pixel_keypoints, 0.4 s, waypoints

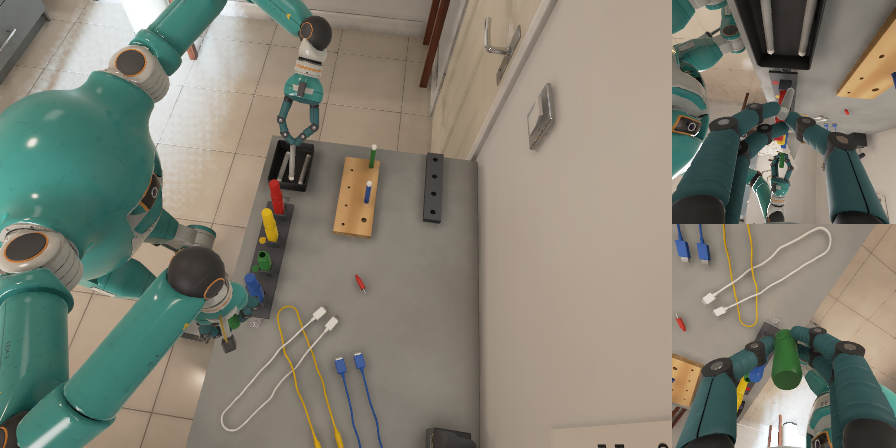R -186 174 762, -1 47 89, -91 35 -20, 16, tips 0 -17 145, 12 15 145, -12 16 146. L -99 -202 1003, -24 91 34, 97 25 -1, 0, tips 0 10 145, 12 -12 147, -12 -1 144. Base. Camera 948, 2 -47 -89

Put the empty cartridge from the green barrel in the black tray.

R381612500402639498391646502t500516493i500490496m500484493 L471302617462371578455368579t500492497i500512496m500501500 B500500500
